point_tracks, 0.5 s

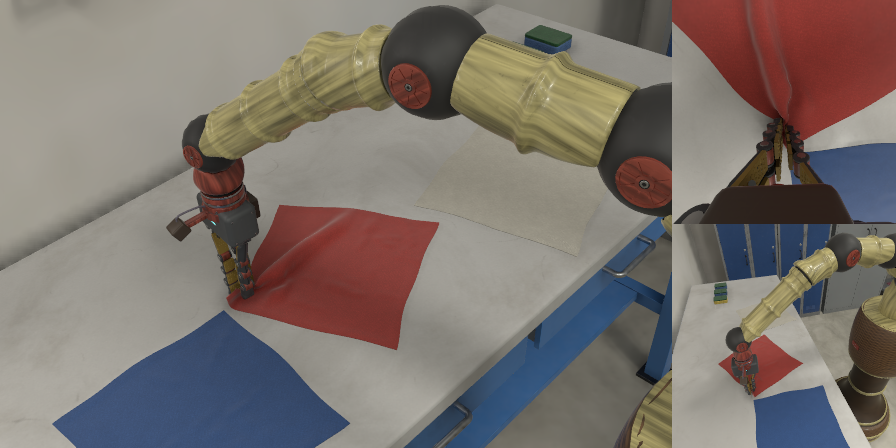R -150 100 1230, 8 77 64, 62 46 -63, 4. Camera 868, -8 -77 -63
0: (230.1, 228.3, 1.153)
1: (238.5, 280.8, 1.237)
2: (246.7, 288.5, 1.222)

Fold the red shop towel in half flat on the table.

0: (239.4, 204.9, 1.108)
1: (246.7, 260.9, 1.192)
2: (256.4, 269.1, 1.176)
